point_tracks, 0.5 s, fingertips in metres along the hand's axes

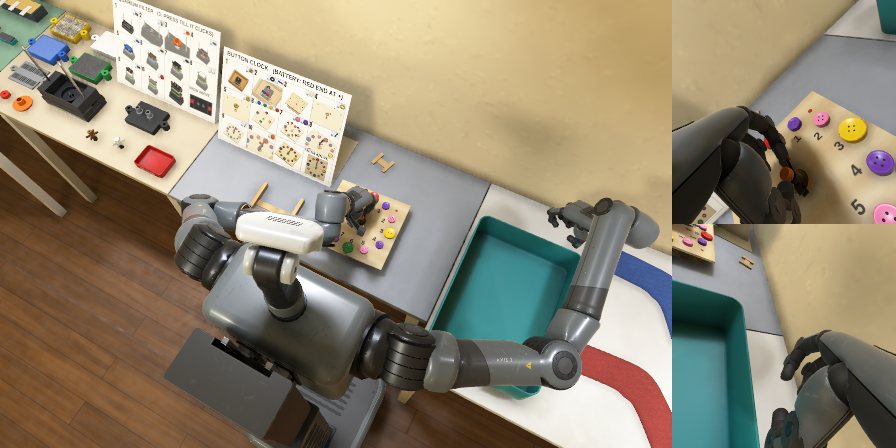R 583 21 1237, 4 46 89, -42 -80 43, 18, tips 17 22 108, 26 70 109, 6 44 75, -13 40 66. L 71 -23 1360, 3 45 89, -60 72 -34, 12, tips 17 -26 108, 26 -66 109, 6 -44 74, -13 -40 66. Base. Camera 1283, -4 -45 -89
0: (581.5, 208.5, 1.131)
1: (566.6, 237.2, 1.229)
2: (557.4, 225.1, 1.246)
3 thumb: (0.017, 0.022, 0.108)
4 index: (0.026, 0.070, 0.109)
5 middle: (0.006, 0.044, 0.075)
6 ring: (-0.013, 0.040, 0.066)
10: (360.6, 193.3, 1.253)
11: (356.8, 218.8, 1.354)
12: (363.3, 210.7, 1.365)
13 thumb: (0.017, -0.026, 0.108)
14 index: (0.026, -0.066, 0.109)
15 middle: (0.006, -0.044, 0.074)
16 ring: (-0.013, -0.040, 0.066)
base: (0.000, 0.000, 0.000)

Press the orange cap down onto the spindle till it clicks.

0: (581.5, 208.5, 1.131)
1: (566.7, 237.2, 1.229)
2: (557.3, 225.1, 1.246)
10: (355.3, 196.9, 1.248)
11: (351.8, 222.3, 1.349)
12: (358.4, 214.1, 1.360)
16 ring: (-0.013, -0.041, 0.066)
